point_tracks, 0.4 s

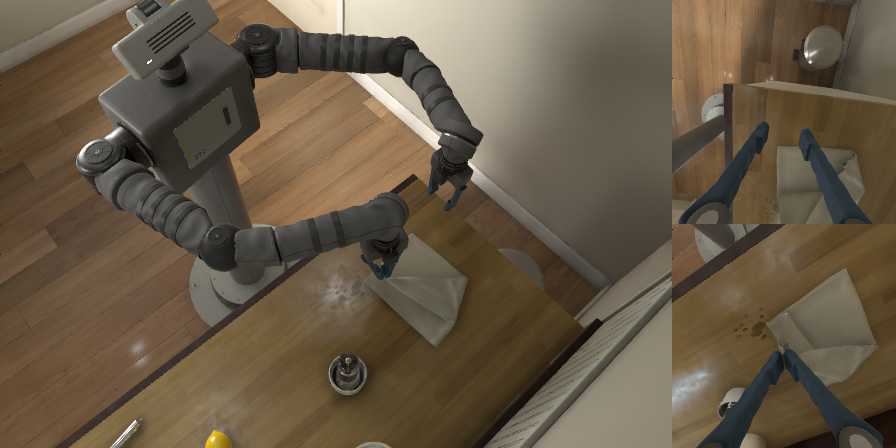R 113 115 1291, 5 53 85, 93 -33 15, 2. L 278 -73 1397, 1 46 89, 62 69 -37, 48. Camera 1315, -1 -47 -88
0: (383.0, 246.3, 1.189)
1: (377.5, 272.0, 1.289)
2: (385.8, 268.9, 1.292)
10: (449.0, 170.3, 1.290)
11: (449.8, 204.2, 1.384)
12: (431.9, 186.8, 1.409)

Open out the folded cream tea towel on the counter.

0: (368.0, 269.3, 1.169)
1: (361.0, 289.1, 1.275)
2: (371.1, 288.8, 1.275)
10: (431.1, 203.5, 1.279)
11: (434.7, 234.6, 1.374)
12: (414.4, 218.8, 1.396)
